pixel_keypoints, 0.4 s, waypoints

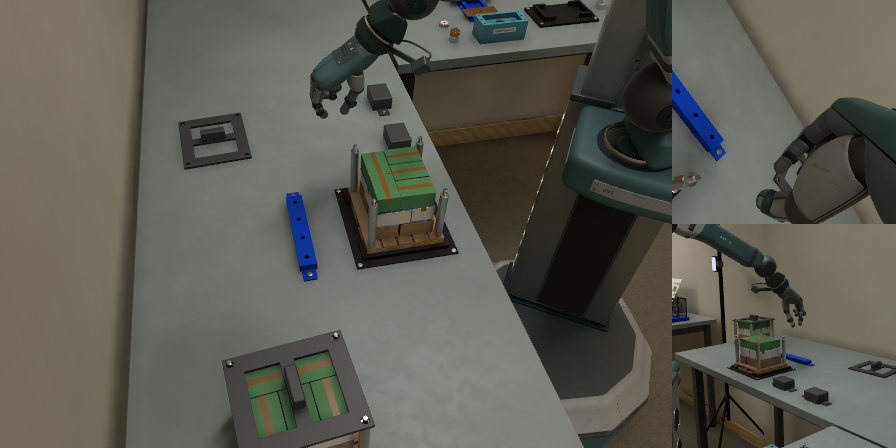R -3 -194 998, -6 50 86, -96 22 -20, 10, tips 15 29 124, 15 65 125, 7 43 74. Base. Camera 769, -1 -69 -72

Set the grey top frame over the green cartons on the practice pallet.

R502251500505327499491332500t500501500i500499500m500500500 B520500470
